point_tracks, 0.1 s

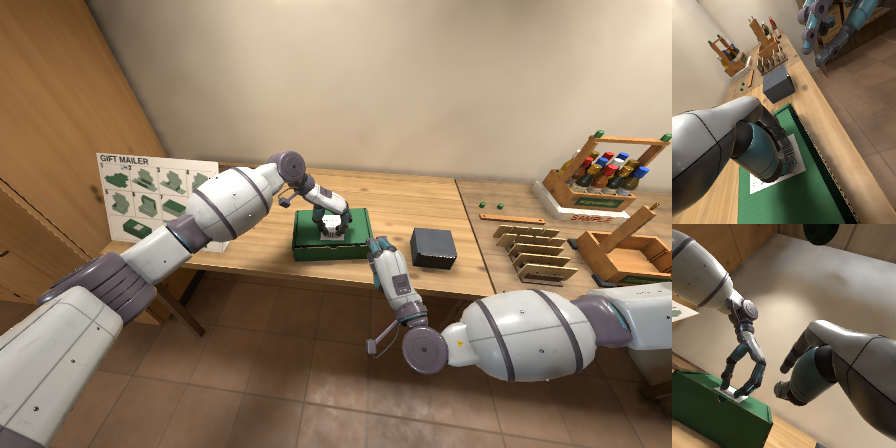R 92 69 643, -22 -32 92, -10 -93 -35, 7, tips 21 38 154, 23 78 155, 8 54 93. L -14 19 800, 1 71 71, -100 3 -2, 21, tips 23 -39 153, 30 -80 155, 6 -80 154. Base. Head -6 45. Camera 1454, 0 -71 -71
0: (390.4, 273.2, 0.533)
1: (370.7, 254.4, 0.648)
2: (370.2, 244.9, 0.638)
3: (0.021, 0.038, 0.154)
4: (0.023, 0.078, 0.155)
5: (0.008, 0.054, 0.093)
10: (329.7, 200.2, 0.715)
11: (324.3, 229.2, 0.800)
12: (337.0, 228.8, 0.800)
13: (0.023, -0.039, 0.153)
14: (0.030, -0.080, 0.155)
15: (0.006, -0.080, 0.154)
base: (0.000, 0.000, 0.000)
head: (-0.103, 0.787)

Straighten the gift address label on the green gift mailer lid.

0: (390.2, 272.9, 0.533)
1: (370.6, 254.1, 0.649)
2: (370.1, 244.7, 0.639)
4: (0.024, 0.078, 0.155)
5: (0.008, 0.054, 0.092)
10: (329.5, 201.2, 0.703)
11: (323.4, 230.7, 0.787)
12: (337.8, 230.2, 0.788)
13: (0.022, -0.034, 0.154)
14: (0.030, -0.081, 0.155)
15: (0.006, -0.081, 0.154)
